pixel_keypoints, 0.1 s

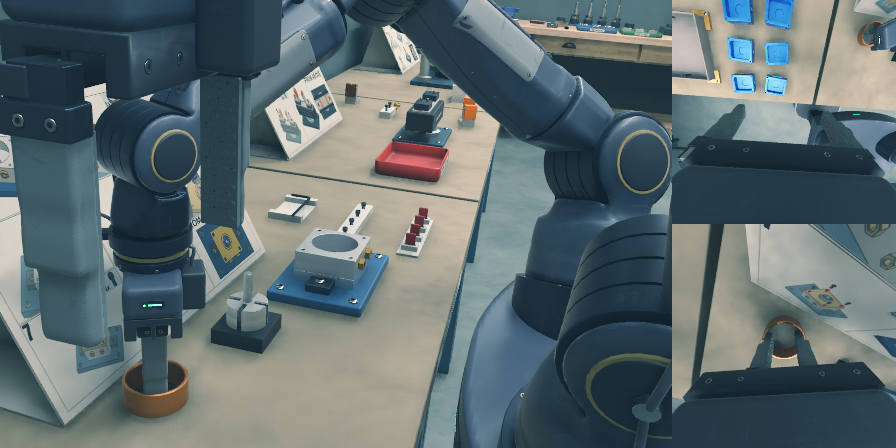R -168 143 640, -7 93 37, -24 -37 90, 30. L -74 9 290, -7 93 36, 27 -33 90, 110. Base. Camera 402, 7 -93 -36

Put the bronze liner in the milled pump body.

R316556500320759491320703508 L318106500390460500230632500 B500500500
